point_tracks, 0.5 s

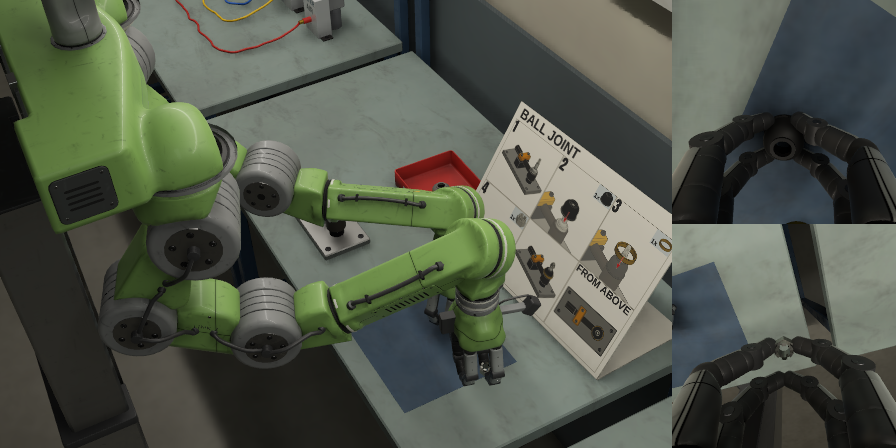R 208 218 1379, 8 74 67, 18 65 -74, 11, tips 18 -13 146, 18 14 146, -18 5 145, -18 -5 145. L 211 165 1651, 8 74 67, -63 56 -54, 14, tips 20 13 145, 18 -17 147, -18 -15 147, -18 16 146. Base. Camera 1260, -8 -74 -67
0: (475.7, 314.8, 1.299)
1: (471.2, 360.9, 1.391)
2: (477.4, 376.8, 1.368)
3: (0.018, -0.013, 0.146)
4: (0.018, 0.014, 0.146)
5: (-0.018, 0.005, 0.145)
6: (-0.018, -0.005, 0.145)
10: (453.4, 267.9, 1.571)
11: (447.9, 321.2, 1.642)
12: (458.5, 309.5, 1.660)
13: (0.020, 0.013, 0.145)
14: (0.018, -0.017, 0.147)
15: (-0.018, -0.015, 0.147)
16: (-0.018, 0.016, 0.146)
base: (0.000, 0.000, 0.000)

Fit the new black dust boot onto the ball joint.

0: (475.6, 314.6, 1.299)
1: (472.3, 363.5, 1.387)
2: (476.2, 373.8, 1.372)
3: (0.018, 0.002, 0.139)
4: (0.019, -0.010, 0.134)
5: (-0.018, -0.017, 0.133)
6: (-0.018, 0.017, 0.133)
10: (448.2, 247.7, 1.549)
11: (445.2, 300.2, 1.624)
12: (451.4, 293.3, 1.635)
13: (0.019, -0.010, 0.132)
14: (0.018, 0.020, 0.124)
15: (-0.018, 0.021, 0.125)
16: (-0.018, -0.019, 0.126)
